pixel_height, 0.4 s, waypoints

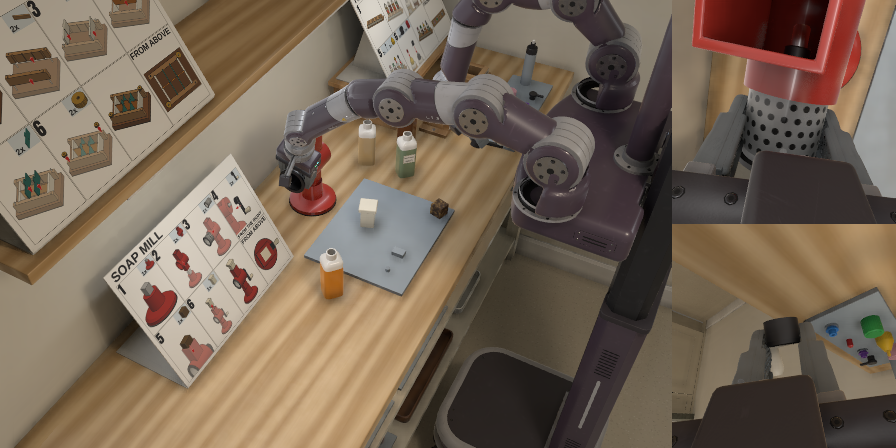R 361 1185 1523, 46 86 21, -49 5 87, 27. L -102 1171 1364, -8 92 38, 86 26 -44, 59. Base. Camera 1307, 0 70 71, 100 1 0

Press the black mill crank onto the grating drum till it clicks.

R478137122500500500474 L298173135500500500523 B500500500
